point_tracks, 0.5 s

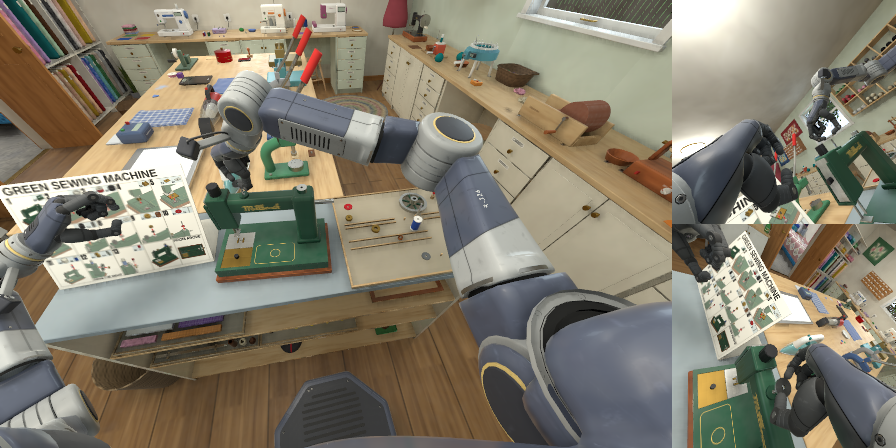R -232 -94 536, 0 64 77, -78 -48 40, 13, tips 18 27 107, 18 65 108, 6 45 62, -10 42 56, -22 42 51. L -451 -22 474, 68 -20 70, -29 81 51, 12, tips 17 -28 106, 17 -66 108, 6 -43 74, -10 -40 66, -21 -39 59. Base. Head -11 50. Camera 622, 0 -64 -77
0: (218.1, 136.7, 0.444)
1: (242.1, 186.5, 0.530)
2: (233.8, 181.0, 0.543)
3: (0.018, 0.027, 0.107)
4: (0.018, 0.065, 0.108)
5: (0.006, 0.045, 0.062)
6: (-0.010, 0.042, 0.056)
7: (-0.022, 0.042, 0.051)
10: (28.6, 224.2, 0.389)
11: (123.3, 218.7, 0.482)
12: (120.4, 206.2, 0.466)
13: (0.017, -0.028, 0.106)
14: (0.017, -0.066, 0.108)
15: (0.006, -0.043, 0.074)
16: (-0.010, -0.040, 0.066)
17: (-0.021, -0.039, 0.059)
base: (0.000, 0.000, 0.000)
head: (-0.200, 0.869)

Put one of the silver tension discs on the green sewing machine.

0: (220.4, 138.3, 0.450)
1: (242.1, 186.3, 0.537)
2: (237.0, 182.9, 0.545)
3: (0.017, 0.031, 0.105)
4: (0.019, 0.060, 0.106)
5: (0.006, 0.044, 0.063)
10: (28.7, 224.1, 0.389)
11: (123.3, 218.7, 0.482)
12: (120.4, 206.2, 0.466)
15: (0.006, -0.044, 0.073)
base: (0.000, 0.000, -0.001)
